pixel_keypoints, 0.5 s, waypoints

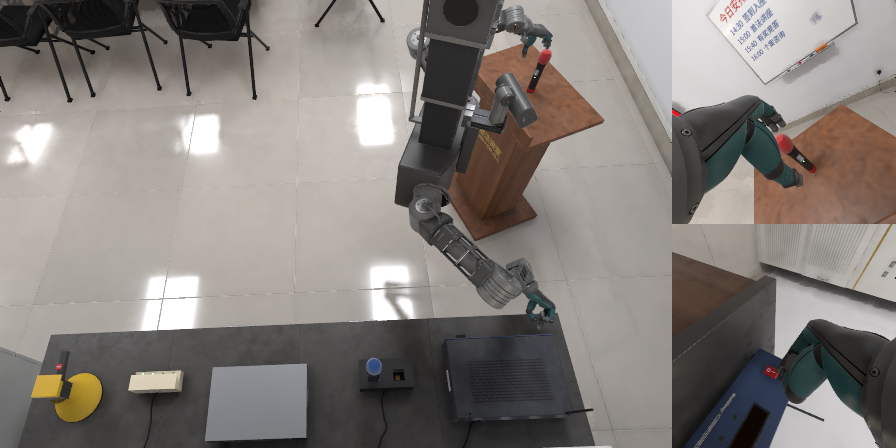R 739 375 1630, -15 98 -10, 99 16 4, 0, tips 21 44 80, 17 48 125, 6 44 74, -10 40 66. L 818 -712 1837, 25 43 87, -93 37 8, 80, tips 15 1 124, 21 -94 126, 4 -94 125, -12 -95 122. Base. Camera 1716, -6 -50 -87

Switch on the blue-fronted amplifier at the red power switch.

R704608499698657499703658499t500500500i500499500m500500500r500500500 L701205500684248500710232500t500500500i500500500m500500500r500500500 B500500500
